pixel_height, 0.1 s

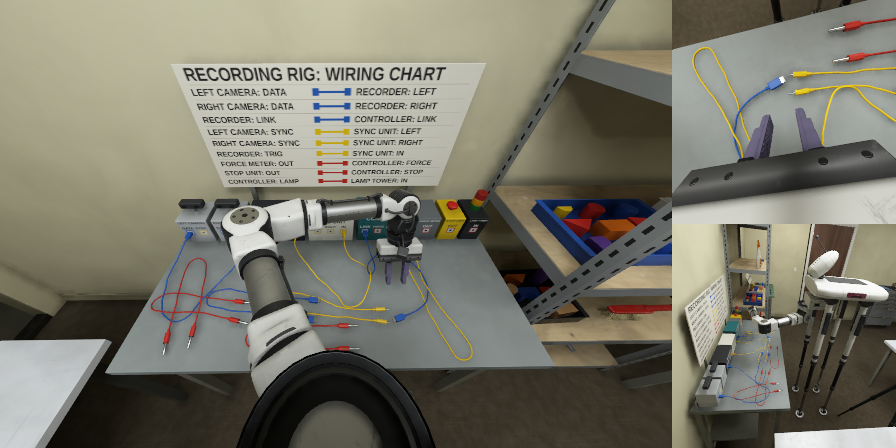R 171 568 334, 2 92 -40, -100 0 -5, 33. Base. Head 0 46. Camera 673, 0 72 70, 100 0 0

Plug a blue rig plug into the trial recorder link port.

R397285100500535500500 B500500500 E501500
